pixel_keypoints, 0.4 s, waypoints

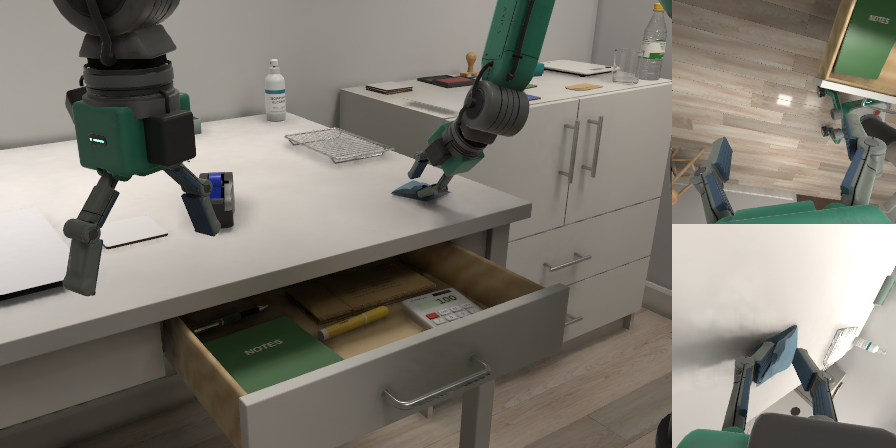R 147 -73 1208, -41 45 79, -42 -87 28, 25. L -152 30 572, 1 93 37, 53 -31 79, 116. Base. Camera 524, 0 -93 -37

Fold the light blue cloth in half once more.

R625349485600440476584404485 L299335500371512500247600500 B500500500
